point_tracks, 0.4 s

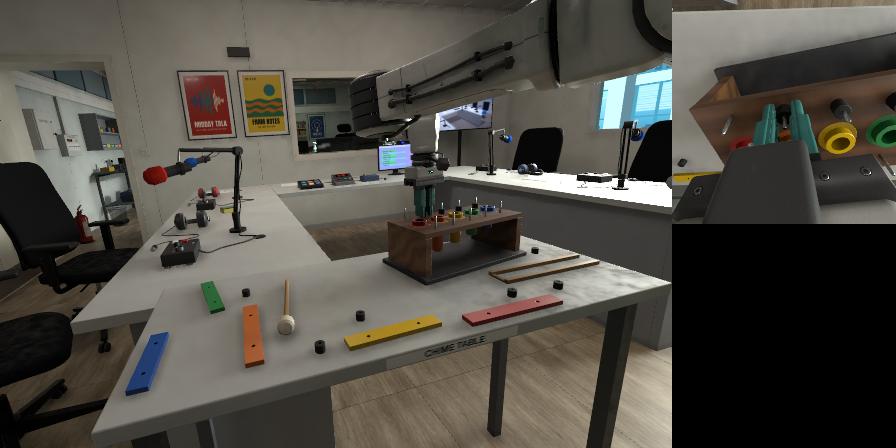R 239 -35 883, 6 97 25, 90 -16 41, 17. Base. Camera 340, -6 -97 -25
0: (423.1, 165.6, 0.854)
1: (417.6, 211.2, 0.876)
2: (428.3, 209.2, 0.891)
base: (0.000, 0.000, 0.000)

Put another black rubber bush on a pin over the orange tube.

0: (423.1, 165.6, 0.854)
1: (415.4, 211.6, 0.873)
2: (430.4, 208.8, 0.894)
